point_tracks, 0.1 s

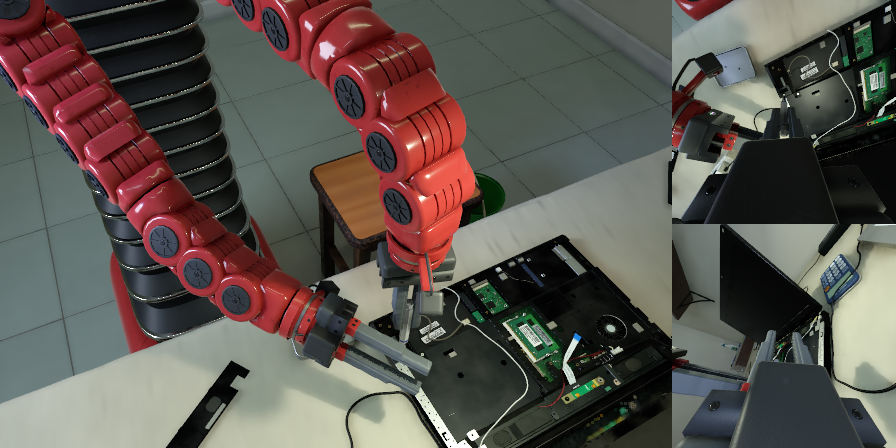R 96 183 705, 89 43 -17, -30 82 49, 24. L 90 121 744, 1 67 75, 99 -11 9, 10. Camera 763, -1 -66 -75
0: (327.0, 328.1, 0.725)
1: (421.2, 361.3, 0.694)
2: (407.9, 386.2, 0.715)
10: (414.5, 259.1, 0.655)
11: (417.0, 315.9, 0.745)
12: (394.1, 318.8, 0.743)

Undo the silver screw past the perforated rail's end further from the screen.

0: (327.5, 328.7, 0.725)
1: (421.7, 361.9, 0.694)
2: (408.3, 386.8, 0.716)
10: (416.0, 257.1, 0.652)
11: (414.4, 316.0, 0.742)
12: (398.6, 315.2, 0.742)
